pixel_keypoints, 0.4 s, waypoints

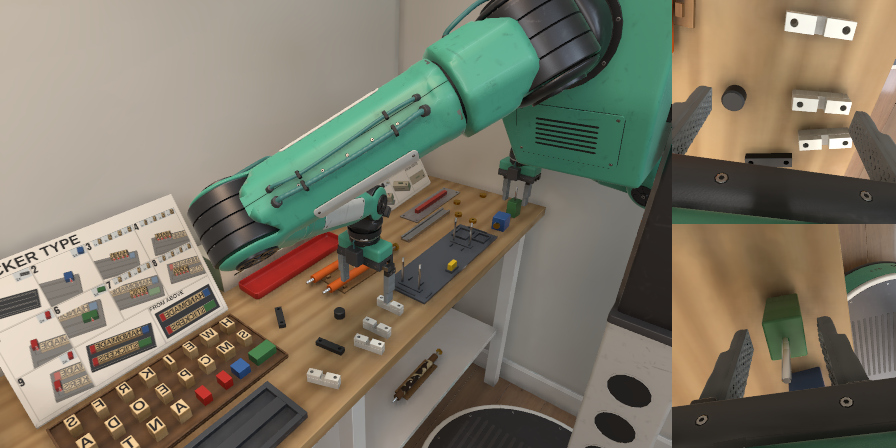R 552 -78 1388, 5 87 49, 68 33 -66, 52. L 65 134 984, 5 87 49, 74 30 -60, 110. Base. Camera 694, -5 -87 -49

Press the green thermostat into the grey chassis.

R681416508665464508687474508 L528521500 B500500500
